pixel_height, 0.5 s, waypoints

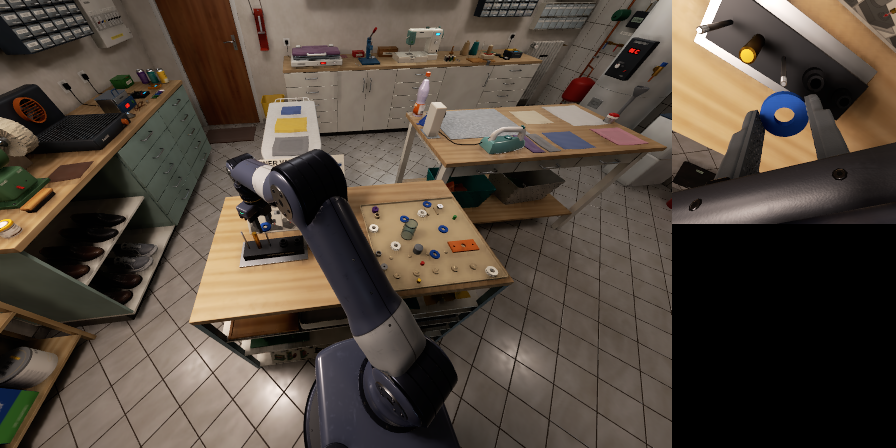R -244 576 500, 1 100 -1, 51 0 86, 38. Base. Head -8 49. Camera 754, 0 75 66, 100 0 0

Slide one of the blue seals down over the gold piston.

R251227152500493501490 B500500500 E499500
